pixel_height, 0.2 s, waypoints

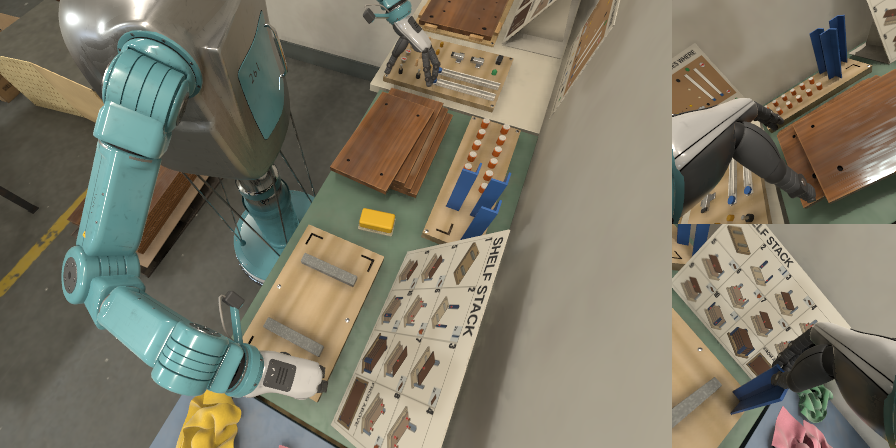R -87 615 29, 5 100 0, 97 -4 -25, 2, tips 13 37 125, 23 56 126, 6 52 127. L 154 647 764, -10 97 -22, -90 1 44, 96, tips 15 12 123, 21 -106 124, 4 -106 125. Base. Camera 808, -6 89 45, 100 6 0

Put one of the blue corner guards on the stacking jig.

R307375188500500500498t499507498i500499500m500494497 L408075161t500501500i500501500m500500500
